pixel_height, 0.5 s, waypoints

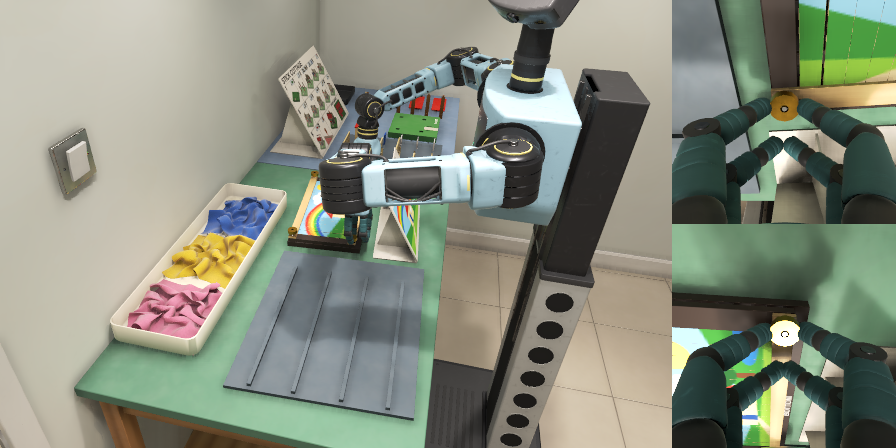R 105 750 1364, -1 99 -14, 100 0 -7, 17, tips 18 -15 131, 19 18 131, -19 5 127, -19 -6 127. L 77 749 1065, 8 100 -2, 23 0 97, 19, tips 18 18 131, 19 -17 131, -19 -8 128, -19 7 128. Base. Camera 798, 1 56 83, 100 -2 0

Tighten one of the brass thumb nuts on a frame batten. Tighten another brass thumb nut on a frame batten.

R362178048500541500485t501518492i500474488m500485492r500515492 L358235049500500500485t500493498i502514495m500502499r500498499 B500500500
